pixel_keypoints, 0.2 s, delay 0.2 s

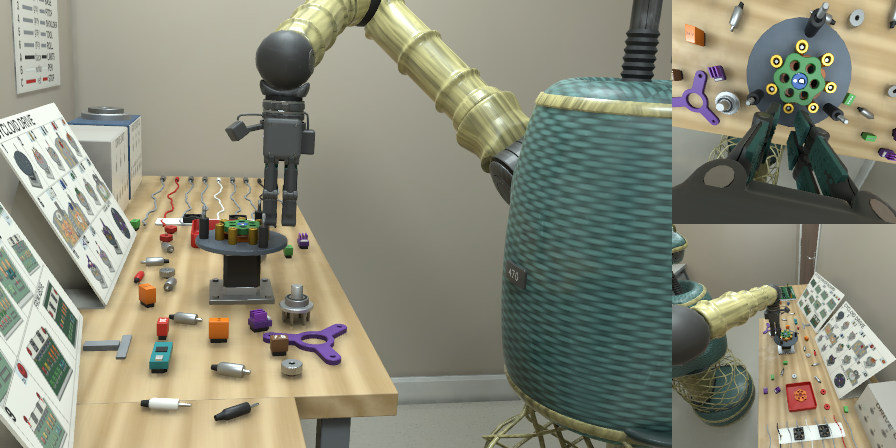R -88 -19 1083, -6 97 23, -7 -24 97, 21. Camera 375, 5 -97 -23

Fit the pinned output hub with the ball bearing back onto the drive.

R447332492444452492444444492
